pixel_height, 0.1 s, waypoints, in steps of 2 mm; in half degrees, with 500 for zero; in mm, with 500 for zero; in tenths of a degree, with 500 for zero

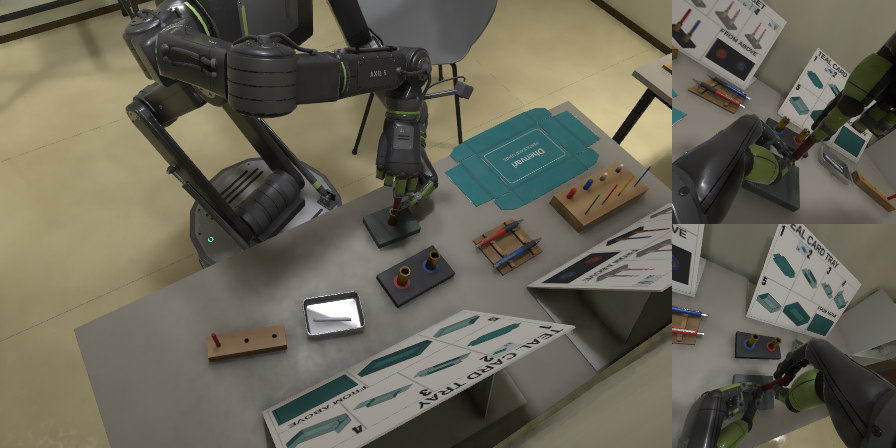R 145 760 578, -1 100 0, -4 0 -100, 4, tips 15 35 124, 24 55 125, 6 53 125, -10 43 56, -22 42 51. L 153 833 587, -56 31 -76, -80 0 59, 0, tips 15 -43 122, 18 -50 124, 6 -45 63, -10 -43 56, -22 -42 51. Base. Camera 1640, 2 84 54, 100 -3 0

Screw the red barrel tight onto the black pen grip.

R401186440500499499502t501498500i500502500m501502500r500500500l500500500 L399204404t500506502i499493501m500502508r500502506l500501505 B500500501
